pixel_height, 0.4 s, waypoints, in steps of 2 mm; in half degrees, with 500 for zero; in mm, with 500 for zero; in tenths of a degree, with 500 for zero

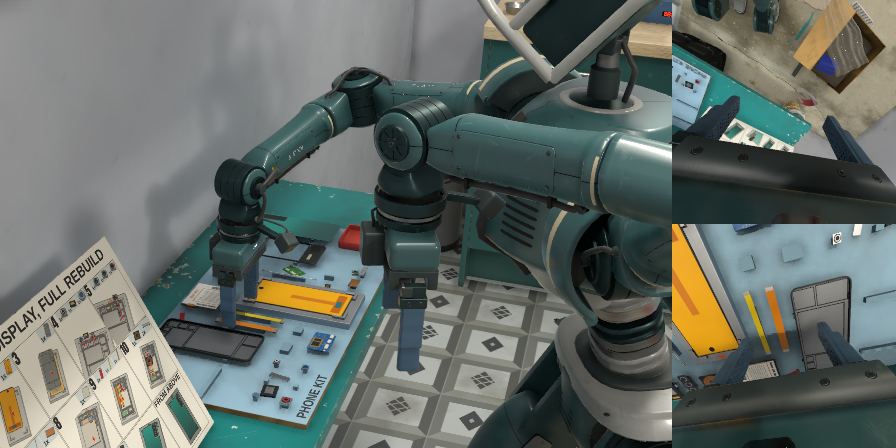R -118 787 1354, 0 100 0, -28 0 -96, 84. L 87 527 874, 0 100 0, 7 0 -100, 110. Base. Camera 1625, 2 43 90, 100 -4 0

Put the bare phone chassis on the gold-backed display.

R208322414 L399325549500500500500 B500500500
